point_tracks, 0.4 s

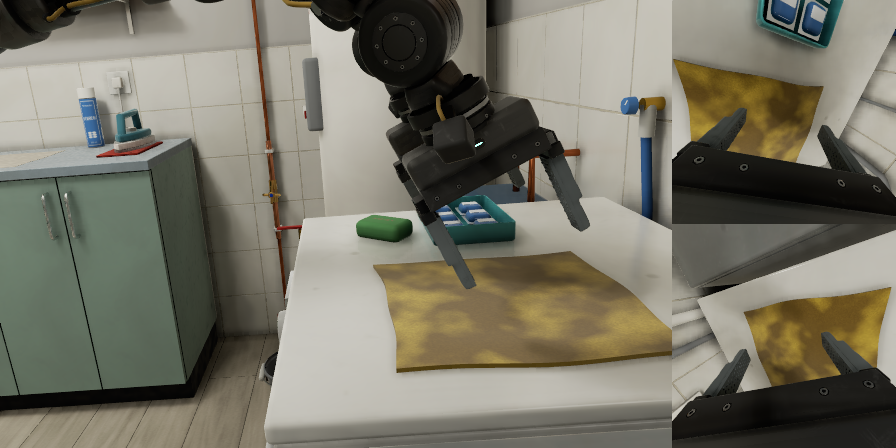R 166 19 492, 50 83 24, -87 48 14, 100. L 166 -31 657, 49 83 25, 87 -48 -14, 100. Camera 266, -7 -96 -28
0: (459.3, 127.9, 0.464)
1: (579.8, 212.0, 0.484)
2: (458.6, 274.9, 0.501)
10: (427.4, 109.6, 0.628)
11: (517.9, 173.2, 0.649)
12: (428.1, 221.2, 0.665)

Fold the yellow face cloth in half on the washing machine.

0: (460.9, 136.7, 0.466)
1: (581.2, 219.6, 0.487)
2: (460.7, 282.1, 0.504)
10: (429.6, 117.1, 0.630)
11: (520.3, 179.6, 0.651)
12: (431.1, 227.9, 0.667)
